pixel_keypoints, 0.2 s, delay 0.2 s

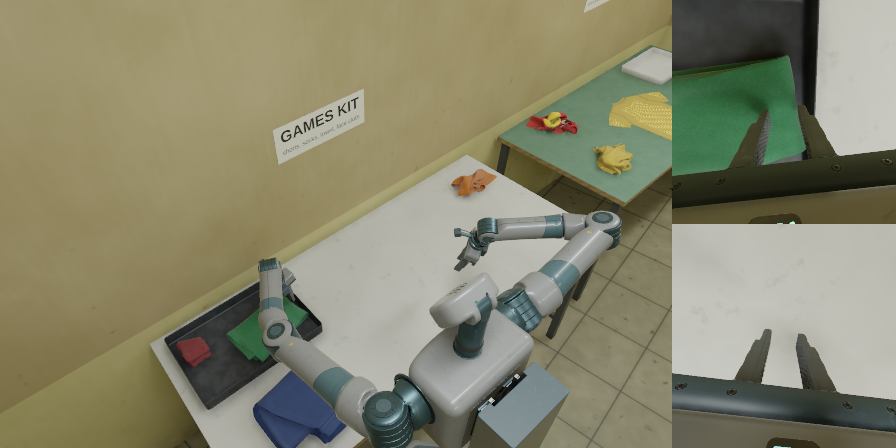R 470 149 1898, -16 50 85, 37 -77 52, 38. L -192 308 1955, 15 58 80, 68 -65 34, 42. Base. Camera 1625, -6 -72 -70

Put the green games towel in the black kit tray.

R634535500 L439589479452604479441621478 B500500500
